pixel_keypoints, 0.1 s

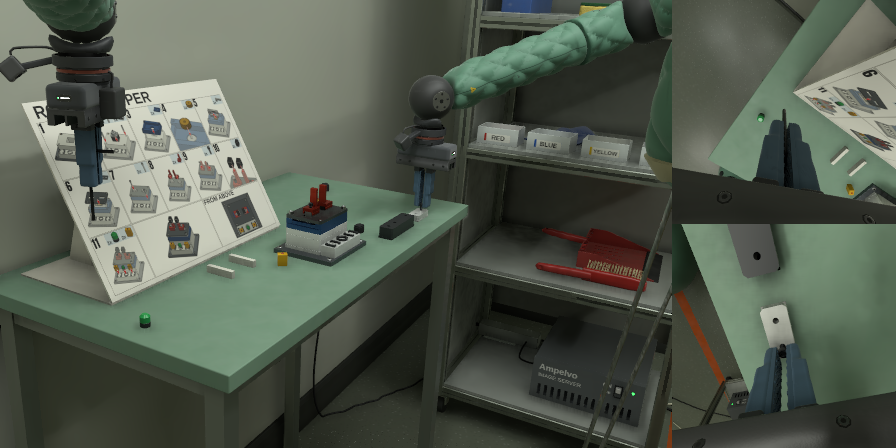R 177 -48 1405, -4 95 32, -87 -19 45, 7. L -313 -62 878, -4 95 32, 9 -31 95, 3. Base. Camera 1224, 4 -95 -32

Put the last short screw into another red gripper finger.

R590354492590443493581441491 L249285500259424497253429502 B500500500
